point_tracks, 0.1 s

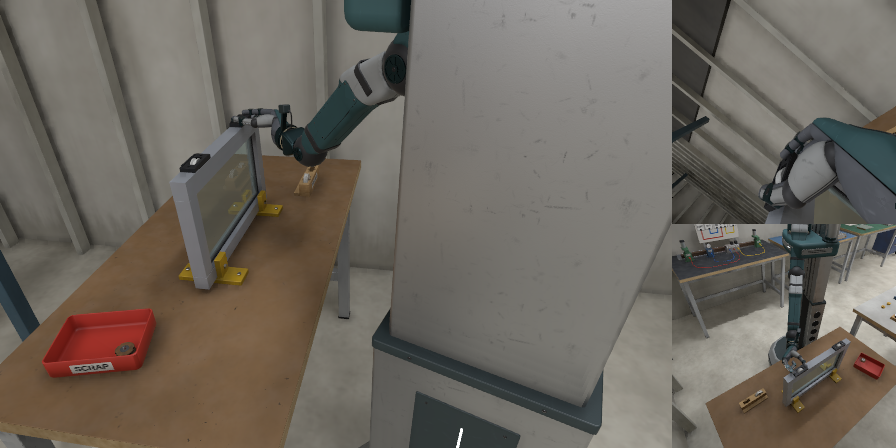R -234 -269 1077, -98 -16 15, 21 -52 83, 30, tips 18 16 125, 16 78 126, 7 44 67. Base. Camera 1343, -2 -85 -53
0: (287.5, 121.4, 1.059)
1: (237.6, 118.8, 1.056)
2: (245.3, 112.7, 1.097)
3: (0.018, 0.016, 0.125)
4: (0.016, 0.078, 0.126)
5: (0.007, 0.044, 0.067)
base: (0.000, 0.000, 0.000)

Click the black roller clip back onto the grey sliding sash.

0: (287.9, 123.5, 1.061)
1: (238.0, 121.0, 1.058)
2: (245.9, 114.6, 1.100)
3: (0.015, 0.018, 0.125)
4: (0.016, 0.077, 0.126)
5: (0.007, 0.043, 0.070)
